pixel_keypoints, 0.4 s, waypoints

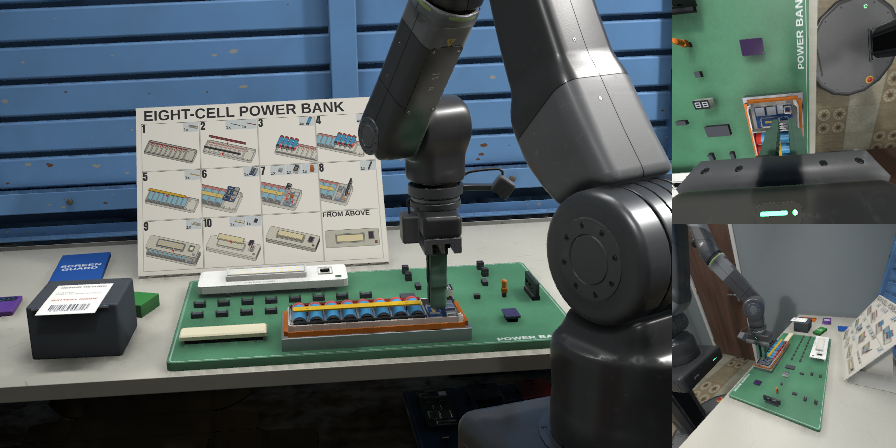R 132 94 1217, 4 97 26, 6 25 -97, 11. Camera 476, -4 -97 -26

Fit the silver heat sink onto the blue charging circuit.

R598484502597612498600620507
